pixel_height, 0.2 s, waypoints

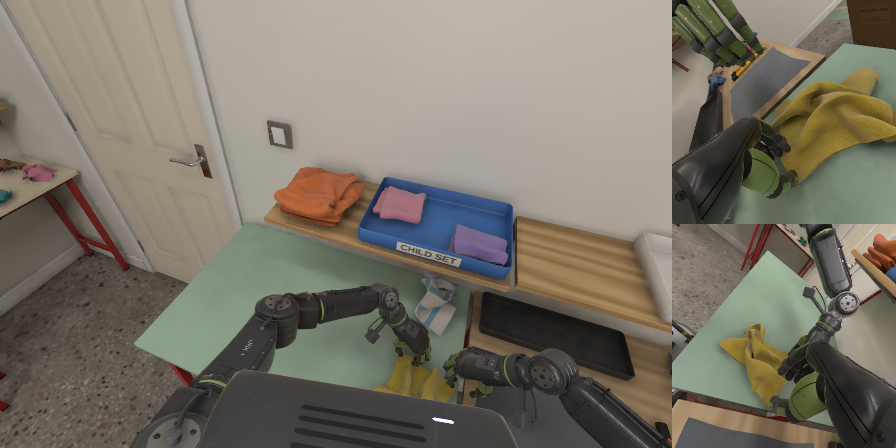R 293 780 308, 0 100 1, -82 0 57, 32, tips 15 23 125, 21 70 126, 4 70 125, -12 71 122, -28 72 109. L 206 897 437, 0 100 0, -86 0 51, 27, tips 15 -26 124, 21 -68 125, 4 -68 125, -13 -68 122, -28 -71 109. Base. Camera 923, 0 67 75, 100 0 0

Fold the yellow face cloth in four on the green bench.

R462387143500500500501t500500500i500499500m500500500r500500500l500500500 L406359012501500500501t500500500i500500500m500500500r500500500l500500500 B500500500
